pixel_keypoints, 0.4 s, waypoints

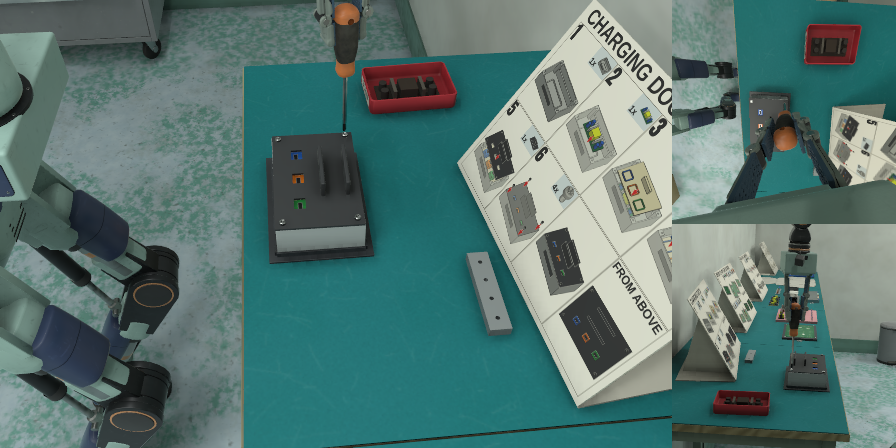R 10 -261 845, 1 68 73, 92 -30 27, 31. Base. Camera 687, 0 -68 -74

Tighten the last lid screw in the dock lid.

R506107505502215506509205504 B500500500
